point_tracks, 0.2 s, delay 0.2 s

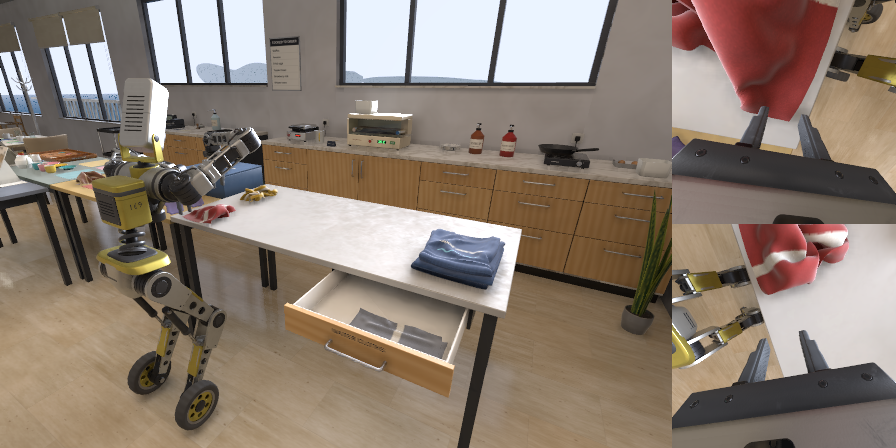R -556 -188 1607, 0 93 37, 52 -32 80, 42. L -781 -68 1765, -1 93 37, -50 32 -81, 42. Base. Camera 1448, 1 -93 -37
0: (213.8, 157.7, 1.563)
1: (211.9, 184.6, 1.583)
2: (222.3, 181.7, 1.632)
10: (180.5, 187.5, 1.720)
11: (179.0, 211.7, 1.739)
12: (189.3, 208.2, 1.790)
base: (0.000, 0.000, 0.000)

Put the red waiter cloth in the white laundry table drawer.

10: (180.7, 191.0, 1.726)
11: (179.2, 215.0, 1.745)
12: (189.4, 211.5, 1.795)
